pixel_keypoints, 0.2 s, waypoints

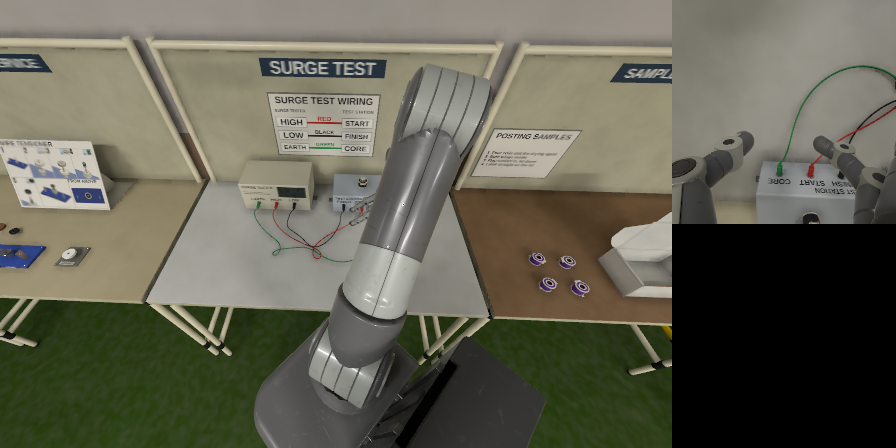R 185 -18 968, 0 57 82, -100 -3 2, 71, tips 0 -48 174, 30 125 157, 0 46 177, -30 124 157. Base. Head -45 50. Camera 895, 0 -64 -77

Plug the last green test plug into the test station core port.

done
